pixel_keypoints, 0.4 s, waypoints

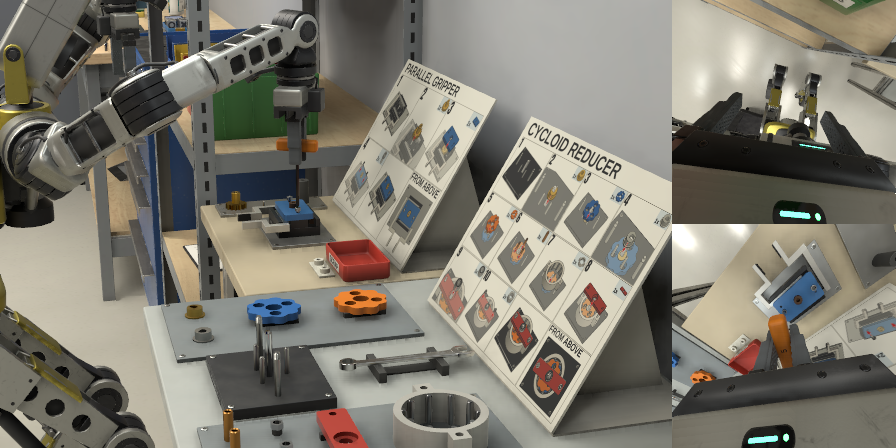R -64 -114 1868, 1 96 30, 23 -29 93, 17. L -418 -299 2214, 1 96 29, 38 27 -88, 110. Base. Camera 584, -1 -96 -29

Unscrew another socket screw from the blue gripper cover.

R459291500457399505465396495 L285182500 B500500500
